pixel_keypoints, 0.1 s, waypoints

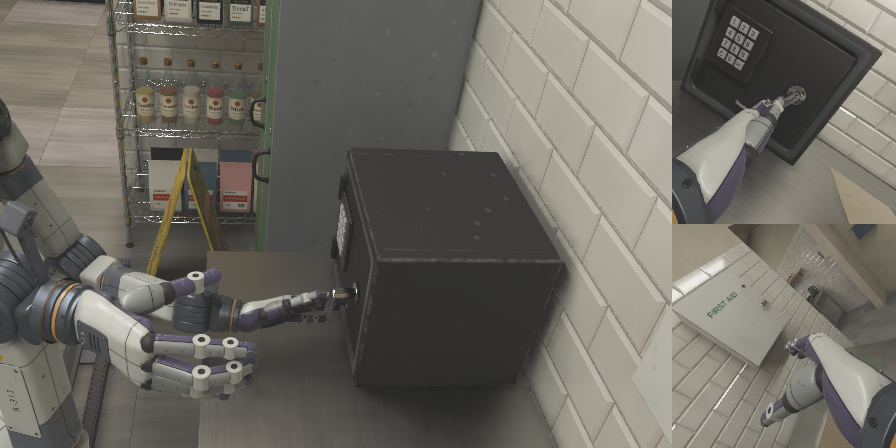R -106 87 667, 92 -15 36, 38 55 -75, 96, tips 15 -12 123, 21 106 124, 4 106 125, -13 107 122, -28 104 102. L -44 208 1235, 73 61 -30, -67 56 -50, 28, tips 56 -104 74, 27 -142 98, 4 -152 104, -18 -146 96, -39 -119 90. Base. Camera 963, 11 -81 -58

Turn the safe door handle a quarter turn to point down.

R260673499375579499406695499 L428626490465698477483678478t500500500i500501501m500502502r501512513l499496495 B500501500
